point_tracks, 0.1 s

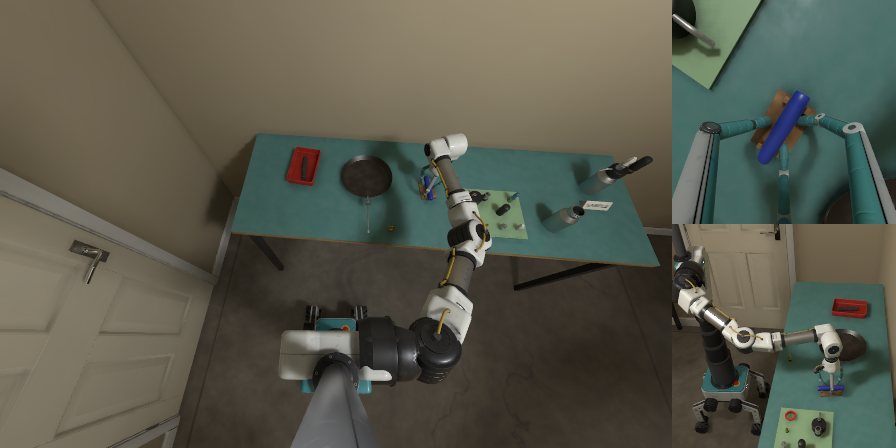R 432 -171 1203, 0 40 92, -100 5 -2, 46, tips 0 -29 200, 26 15 200, -26 15 200. Base. Camera 1904, 0 -41 -91
0: (435.7, 171.8, 1.093)
1: (433.6, 186.4, 1.204)
2: (419.6, 187.0, 1.203)
3: (0.000, -0.029, 0.200)
4: (0.026, 0.015, 0.200)
5: (-0.026, 0.015, 0.200)
base: (0.000, 0.000, 0.000)

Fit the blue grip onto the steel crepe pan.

0: (435.7, 171.8, 1.093)
1: (433.2, 186.4, 1.204)
2: (420.0, 187.0, 1.203)
3: (0.000, -0.020, 0.201)
4: (0.026, 0.015, 0.199)
